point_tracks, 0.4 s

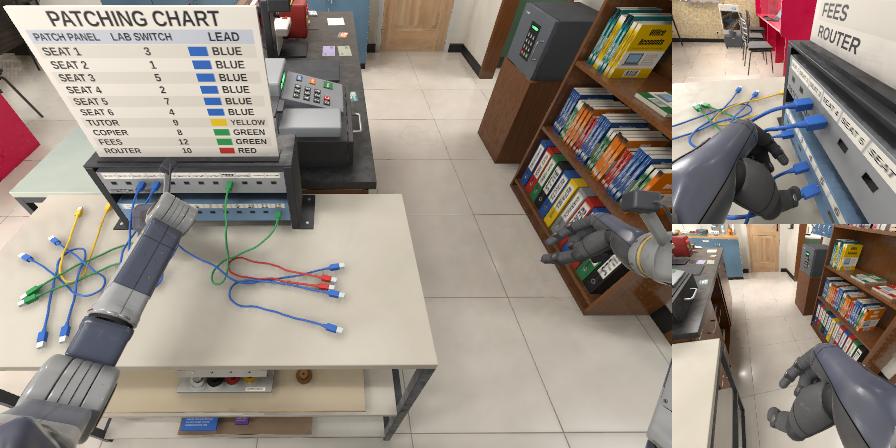R 371 43 554, -45 37 81, 53 -62 58, 15, tips 15 25 124, 15 68 125, 6 43 74, -10 40 66, -22 39 59. L -415 -19 799, 0 5 100, 100 -1 0, 18, tips 14 -22 124, 15 -67 125, 7 -43 74, -10 -41 66, -21 -39 60. Base. Head 0 47. Camera 1494, 0 -68 -73
0: (635.5, 222.3, 0.456)
1: (549.5, 255.1, 0.544)
2: (552.5, 241.5, 0.564)
3: (0.015, 0.025, 0.124)
4: (0.015, 0.068, 0.125)
5: (0.006, 0.043, 0.074)
6: (-0.010, 0.040, 0.066)
7: (-0.022, 0.039, 0.059)
10: (138.1, 211.3, 0.679)
11: (175.1, 215.2, 0.799)
12: (159.9, 215.4, 0.799)
13: (0.014, -0.022, 0.124)
14: (0.015, -0.067, 0.125)
15: (0.007, -0.043, 0.074)
16: (-0.010, -0.041, 0.066)
17: (-0.021, -0.039, 0.060)
base: (0.000, 0.000, 0.000)
head: (-0.001, 0.820)

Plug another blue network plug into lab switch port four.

0: (635.5, 222.5, 0.457)
1: (549.6, 255.3, 0.544)
2: (552.6, 241.7, 0.564)
3: (0.016, 0.025, 0.124)
4: (0.015, 0.067, 0.125)
7: (-0.021, 0.039, 0.059)
10: (126.5, 203.1, 0.615)
11: (168.2, 209.1, 0.735)
12: (156.5, 208.6, 0.736)
13: (0.015, -0.030, 0.124)
14: (0.015, -0.063, 0.124)
15: (0.006, -0.044, 0.074)
16: (-0.010, -0.040, 0.066)
head: (-0.004, 0.819)
